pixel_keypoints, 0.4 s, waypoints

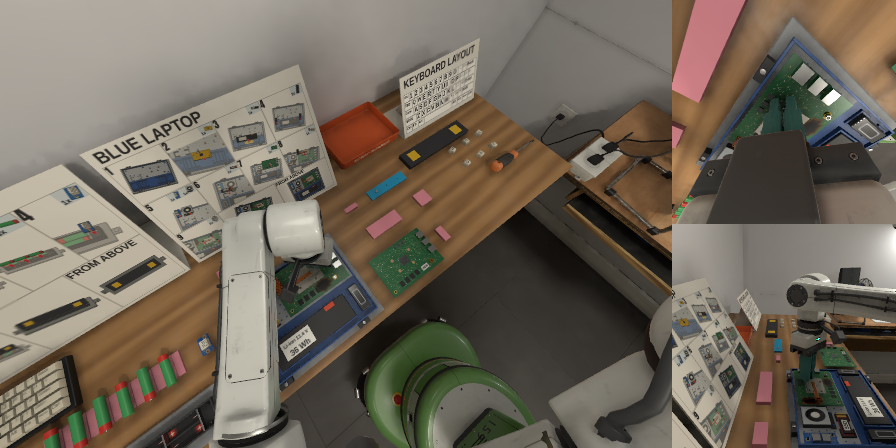R -55 90 533, 0 38 93, 99 10 -4, 7. Base. Head -35 68. Camera 569, 0 -38 -93

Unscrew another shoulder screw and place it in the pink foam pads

R468535500472560494478552505 B500500500
